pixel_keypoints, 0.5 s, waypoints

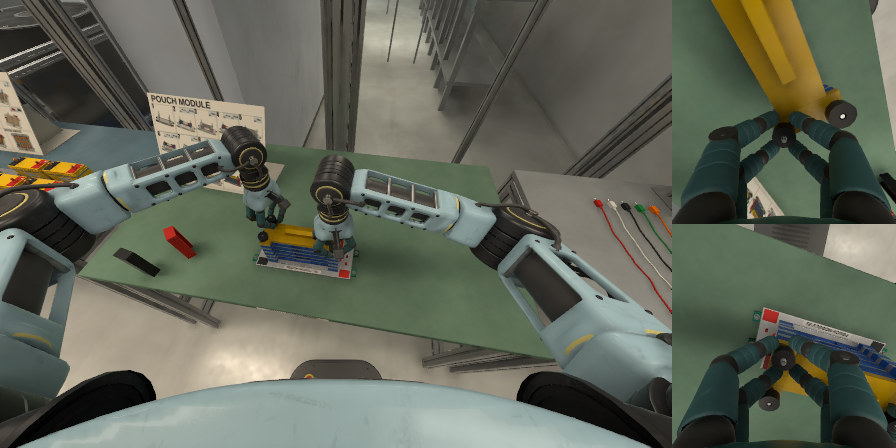R -5 57 556, 0 58 81, -99 11 -8, 9, tips 18 -13 131, 19 13 131, -19 13 131, -19 -9 129. L -175 -15 607, 0 58 82, -60 65 -46, 9, tips 19 13 131, 19 -13 131, -19 -12 131, -19 13 131. Base. Head 0 54. Camera 623, 0 -58 -82

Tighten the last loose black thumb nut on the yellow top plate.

R497491498505532499490535498t500498501i500502500m500501500r500494502 L423444499430498496440484502t500501500i500499500m500498500r500501500 B500500500
